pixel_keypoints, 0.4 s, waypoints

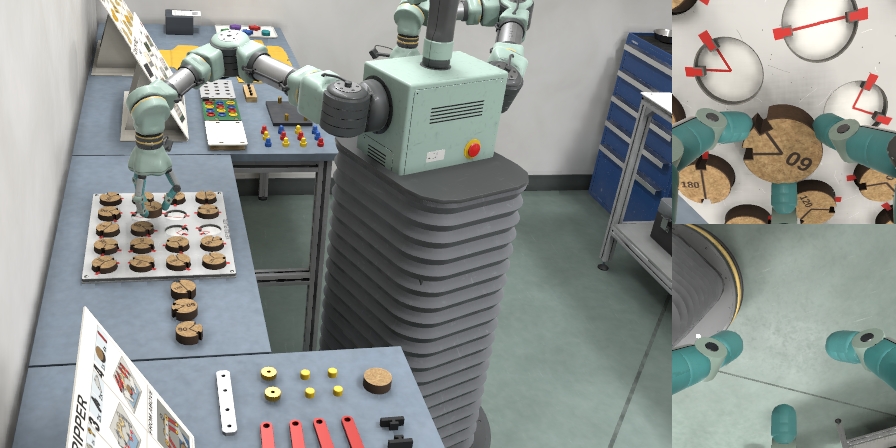R 184 -360 2298, -8 88 47, 67 -30 68, 59, tips 0 -38 147, 33 19 147, -33 19 146. L -421 -42 1847, -8 88 47, 97 -5 25, 45, tips 0 29 146, 27 -15 146, -27 -15 146. Base. Camera 932, 8 -88 -47

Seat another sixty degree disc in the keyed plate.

R568248500554314499573305501t500500500i499499500m501500500 L305399525318468523296469526t500487496i484510494m516510494 B500500500
